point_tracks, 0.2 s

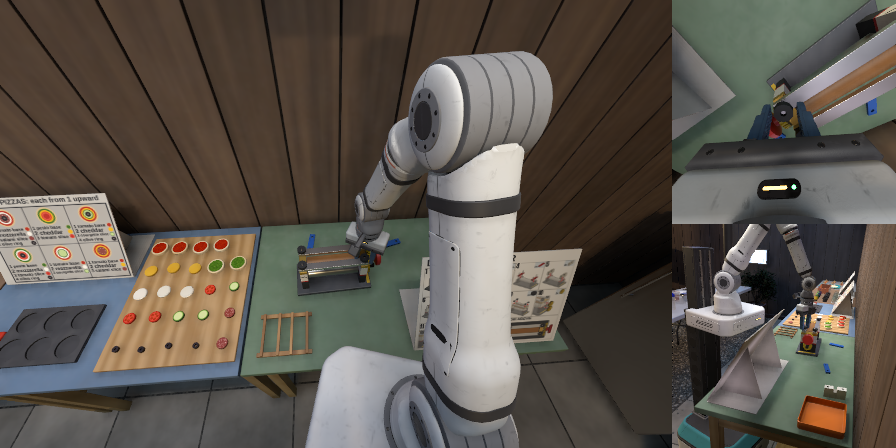R 86 101 779, 0 65 76, -91 -31 27, 36. Base. Camera 810, 0 -65 -76
0: (367.1, 231.8, 0.687)
1: (372.1, 259.4, 0.771)
2: (354.9, 253.1, 0.786)
base: (0.000, 0.000, 0.000)

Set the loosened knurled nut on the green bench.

0: (367.0, 231.7, 0.688)
1: (369.0, 262.8, 0.764)
2: (357.9, 249.9, 0.794)
